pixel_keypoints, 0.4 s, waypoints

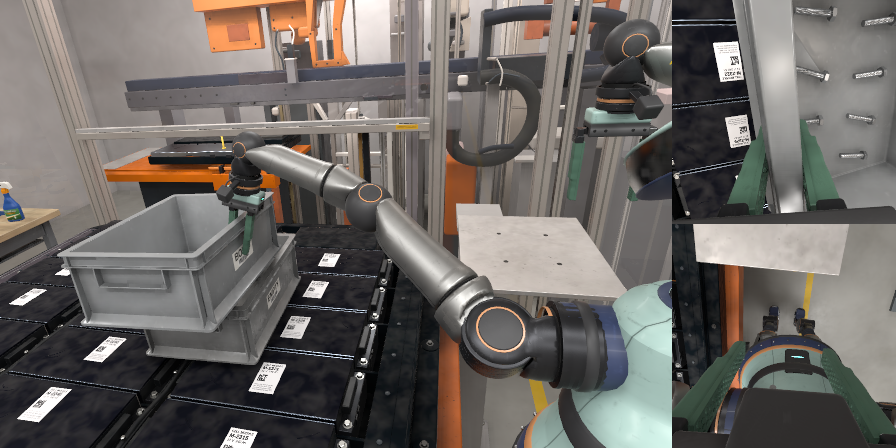R 447 -53 694, 8 91 40, 97 3 -25, 80. L -219 51 931, -19 90 40, -96 -25 12, 23. Camera 524, -7 -91 -40

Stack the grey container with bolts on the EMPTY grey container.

R779344497733451498799452498 L413456501398525498405529502
